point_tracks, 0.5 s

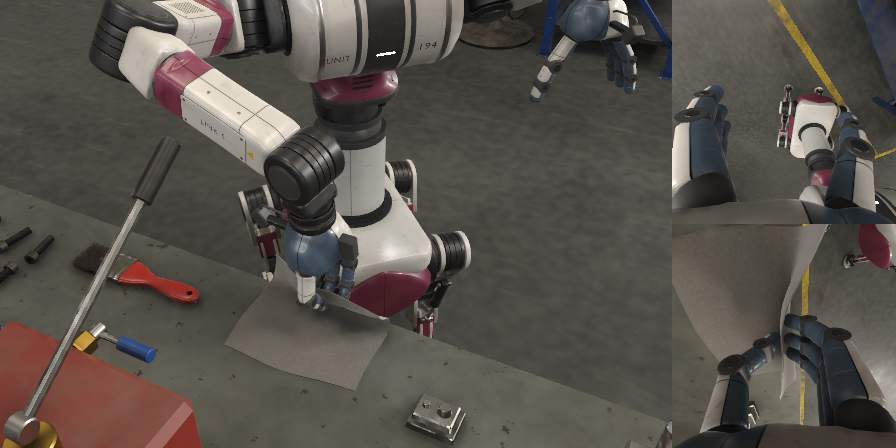R -16 98 983, 9 71 70, 46 -65 60, 1, tips 0 -11 145, 23 9 147, 0 7 145, -23 8 147. L 384 -218 1117, 2 79 62, -96 20 -22, 126, tips 0 76 145, 23 -74 147, 0 -74 147, -23 -74 147. Camera 727, -2 -79 -62
0: (314.0, 233.6, 0.899)
1: (319.9, 299.5, 0.977)
2: (326.9, 288.8, 0.989)
3: (0.000, -0.011, 0.145)
4: (0.023, 0.009, 0.147)
5: (0.000, 0.007, 0.145)
6: (-0.023, 0.008, 0.147)
10: (594.8, 9.9, 1.043)
11: (538.0, 91.6, 1.101)
12: (619.9, 77.0, 1.133)
13: (0.000, 0.076, 0.145)
14: (0.023, -0.074, 0.147)
15: (0.000, -0.074, 0.147)
16: (-0.023, -0.074, 0.147)

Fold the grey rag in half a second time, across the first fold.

0: (299.5, 258.1, 0.872)
1: (297.2, 335.0, 0.933)
2: (304.8, 325.8, 0.948)
3: (0.000, -0.010, 0.144)
5: (0.000, 0.004, 0.144)
6: (-0.023, 0.009, 0.147)
10: (594.9, 9.5, 1.043)
11: (538.1, 91.2, 1.101)
12: (620.0, 76.6, 1.133)
